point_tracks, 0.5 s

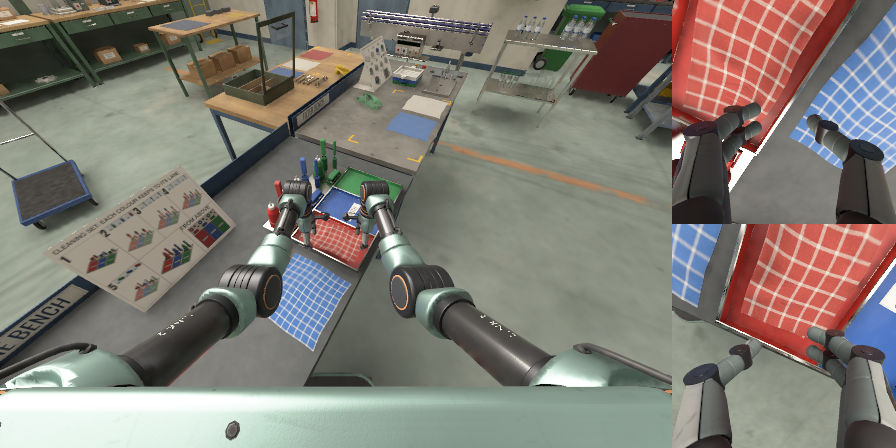R 95 57 838, -7 64 77, 0 -77 64, 50, tips 0 -34 145, 12 33 147, -12 33 146. L -95 56 838, 7 64 77, 0 77 -64, 50, tips 0 34 146, 12 -33 147, -12 -33 147. Base. Head 0 52. Camera 774, 0 -61 -79
0: (366.2, 217.0, 0.746)
1: (361.2, 246.0, 0.815)
2: (359.8, 230.8, 0.860)
3: (0.000, -0.034, 0.145)
4: (0.012, 0.033, 0.147)
5: (-0.012, 0.033, 0.146)
10: (304.0, 216.8, 0.746)
11: (309.0, 245.8, 0.816)
12: (310.3, 230.5, 0.861)
13: (0.000, 0.034, 0.146)
14: (0.012, -0.033, 0.147)
15: (-0.012, -0.033, 0.147)
base: (0.000, 0.000, 0.000)
head: (-0.001, 0.908)

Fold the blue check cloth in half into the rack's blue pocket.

0: (366.7, 217.1, 0.745)
1: (361.6, 246.2, 0.814)
2: (360.1, 230.8, 0.859)
3: (0.000, -0.035, 0.145)
4: (0.012, 0.033, 0.146)
5: (-0.012, 0.033, 0.147)
10: (304.5, 216.9, 0.745)
11: (309.4, 245.9, 0.815)
12: (310.7, 230.5, 0.860)
14: (0.012, -0.034, 0.146)
base: (-0.013, -0.086, 0.210)
head: (-0.001, 0.910)
